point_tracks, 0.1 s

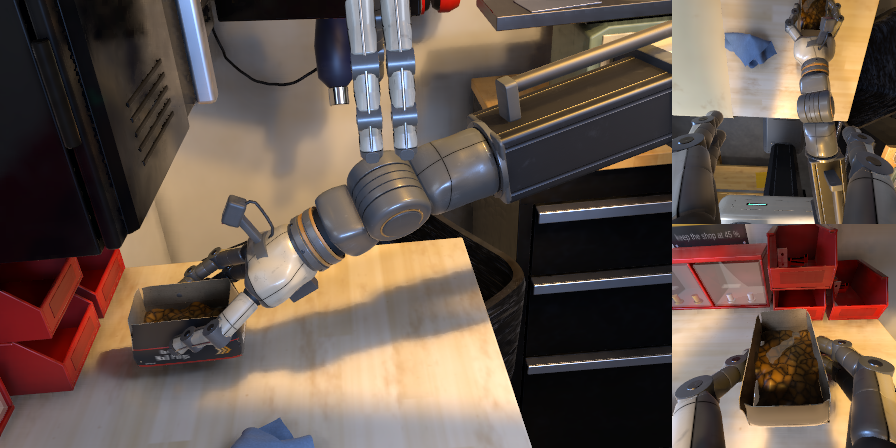R -153 97 698, -83 50 25, -6 -52 85, 62, tips 0 -38 145, 12 41 147, -12 43 147. L 33 -96 515, 9 85 52, -2 -52 85, 126, tips 0 75 145, 12 -74 147, -12 -74 147. Camera 1430, -10 -85 -52
0: (280.9, 259.6, 0.668)
1: (181.6, 343.6, 0.663)
2: (191.6, 292.5, 0.733)
3: (0.000, -0.038, 0.145)
4: (0.012, 0.041, 0.147)
5: (-0.012, 0.043, 0.147)
10: (369.0, -72.7, 0.452)
11: (372.4, 65.9, 0.577)
12: (387.0, 137.2, 0.452)
13: (0.000, 0.075, 0.145)
14: (0.012, -0.074, 0.147)
15: (-0.012, -0.074, 0.147)

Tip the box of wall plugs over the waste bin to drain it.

0: (301.8, 229.1, 0.694)
1: (207.2, 305.7, 0.694)
2: (212.6, 267.6, 0.751)
3: (0.000, -0.013, 0.139)
4: (0.012, 0.021, 0.144)
5: (-0.012, 0.023, 0.144)
10: (369.1, -72.6, 0.452)
11: (372.4, 66.0, 0.577)
12: (387.0, 137.2, 0.453)
